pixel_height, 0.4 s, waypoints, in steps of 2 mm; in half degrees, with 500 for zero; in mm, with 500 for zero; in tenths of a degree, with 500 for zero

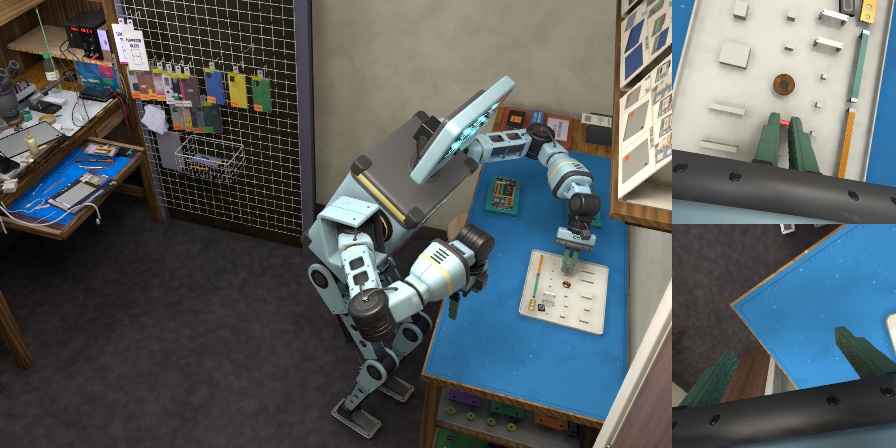R 338 1273 1188, 0 100 0, 61 0 79, 110. L 727 1446 1488, -17 89 -43, -93 0 35, 11. Base. Camera 2329, 0 65 76, 100 0 0

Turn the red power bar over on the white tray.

R463300528500500500500 L567268443530500489497 B500500500
